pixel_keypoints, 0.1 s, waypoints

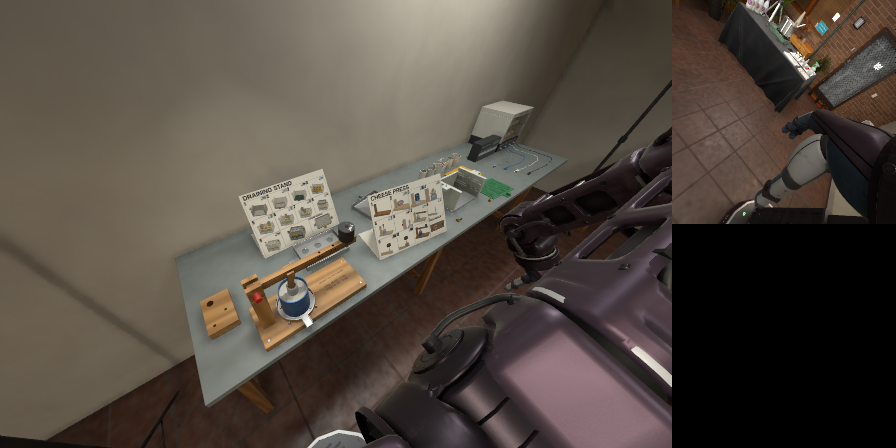R 428 165 485, 0 74 67, 75 44 -50, 81, tips 13 -7 104, 20 86 105, 5 86 105, -8 34 55, -18 33 50. Base. Head -38 42. Camera 813, 0 -74 -67

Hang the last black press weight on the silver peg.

done
